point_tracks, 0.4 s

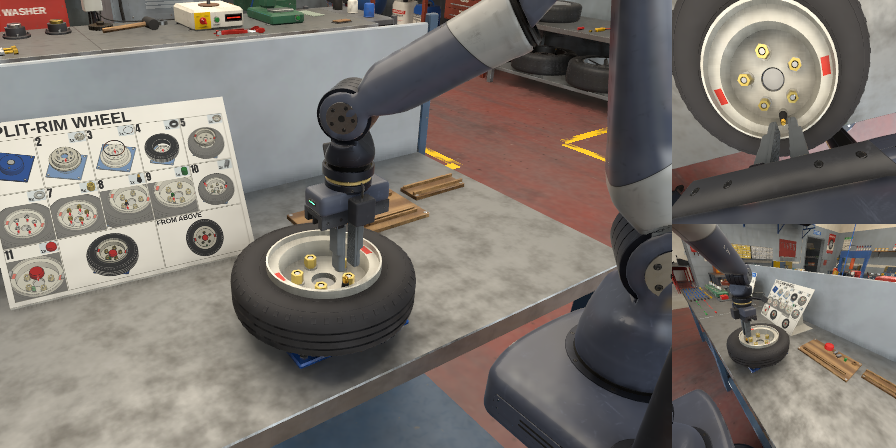R 15 51 825, -1 88 48, 84 -25 48, 15. Base. Camera 573, 2 -88 -48
0: (346.9, 183.1, 0.768)
1: (334.9, 261.5, 0.817)
2: (354.9, 254.9, 0.833)
base: (0.000, 0.000, 0.000)

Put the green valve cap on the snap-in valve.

0: (355.1, 151.2, 0.825)
1: (343.7, 227.6, 0.870)
2: (361.5, 219.7, 0.894)
